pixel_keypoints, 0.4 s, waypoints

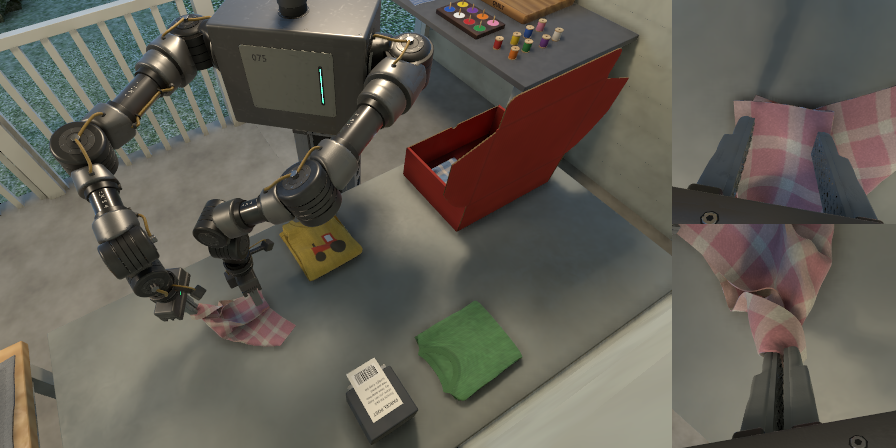R -358 210 975, 15 52 84, 4 84 -53, 3. L -218 188 1053, 13 68 72, 46 60 -65, 45. Base. Camera 1777, -5 -57 -82

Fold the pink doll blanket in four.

R335591512361610512358627509 L406566512423619511416593511 B500500500
